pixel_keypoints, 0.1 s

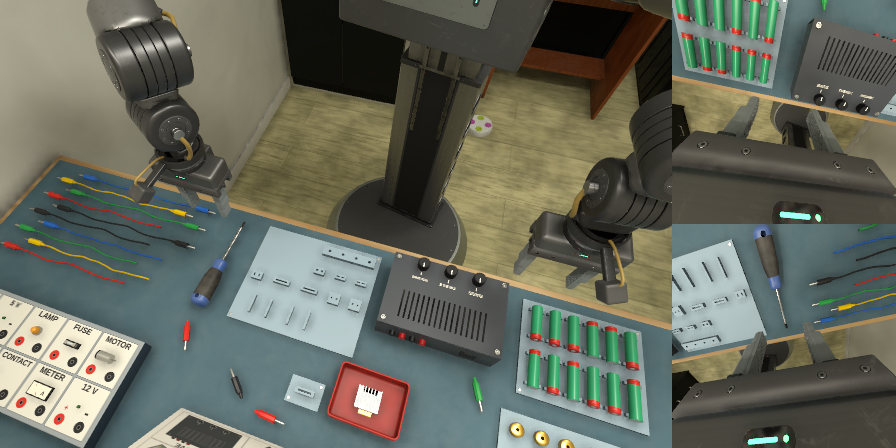R -228 -35 691, 1 53 85, -95 -27 18, 52. L 326 76 598, 1 52 85, -95 -26 18, 67. Base. Camera 719, -2 -53 -85

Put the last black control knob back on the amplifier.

R350403500 L774519474695565479759591478 B500500500
